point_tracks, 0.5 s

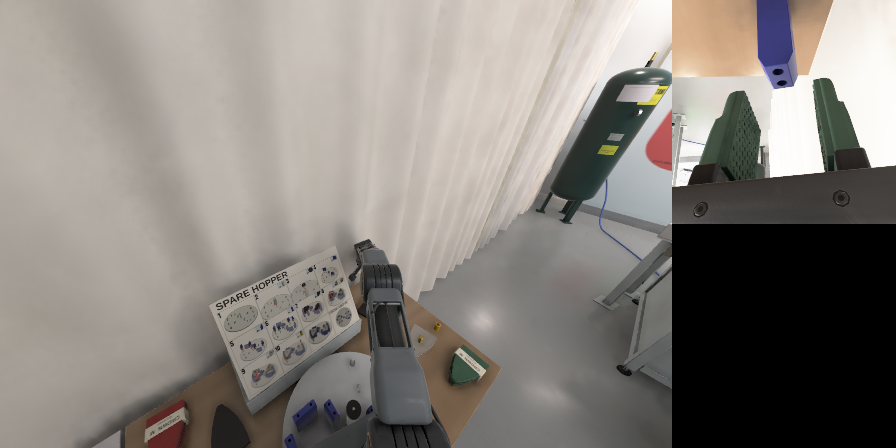R 162 216 1043, 25 60 76, -79 -33 52, 39. Base. Camera 1643, 0 -84 -54
0: (366.0, 256.9, 0.952)
1: (375.3, 272.2, 1.027)
2: (364.4, 266.7, 1.058)
base: (0.000, 0.000, 0.000)

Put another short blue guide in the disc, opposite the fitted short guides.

0: (365.5, 260.4, 0.961)
1: (374.7, 275.3, 1.037)
2: (363.8, 269.7, 1.068)
